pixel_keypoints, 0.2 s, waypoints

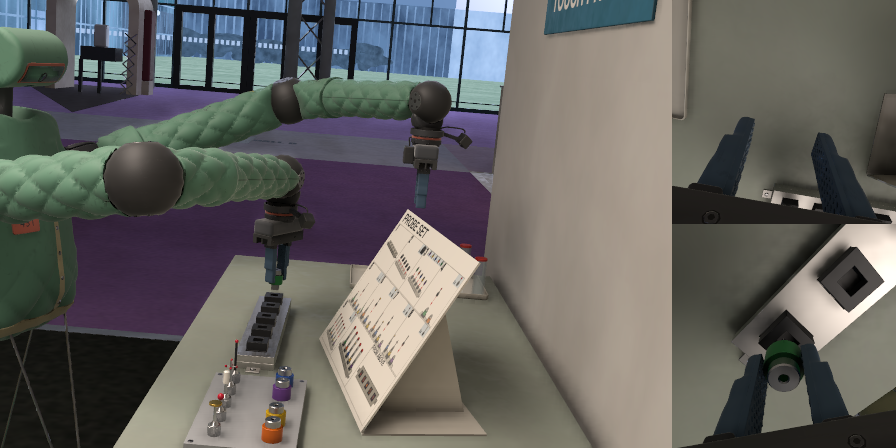R -125 107 1820, -8 98 19, -55 11 -83, 27. L 179 -50 1858, -8 98 19, -4 18 -98, 46. Base. Camera 1375, 8 -98 -19

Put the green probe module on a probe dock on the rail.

R443491500442573494436576506 L588380499583467500582460500 B500500500
